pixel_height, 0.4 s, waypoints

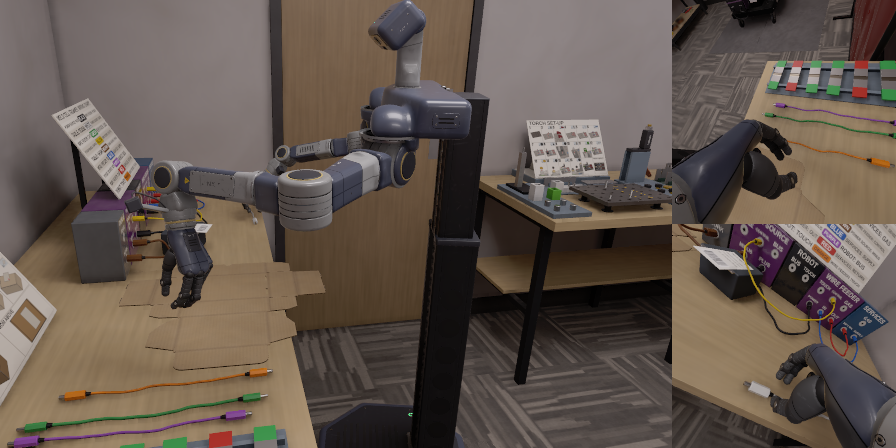R -301 617 1814, -6 100 -8, -98 -7 -16, 24, tips 15 27 125, 23 66 126, 7 67 125, -10 40 66, -21 40 59. L -317 488 884, -39 92 3, -75 -34 56, 24, tips 15 -27 125, 24 -67 125, 6 -67 125, -10 -40 66, -21 -39 59. Base. Camera 667, 1 35 94, 100 -2 0

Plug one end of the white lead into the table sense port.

R254216022500499501499t500500500i500501500m500500500r500500499l500500499 L172295179500500500501t500500500i500500500m500500499r500500500l500500500 B500500500
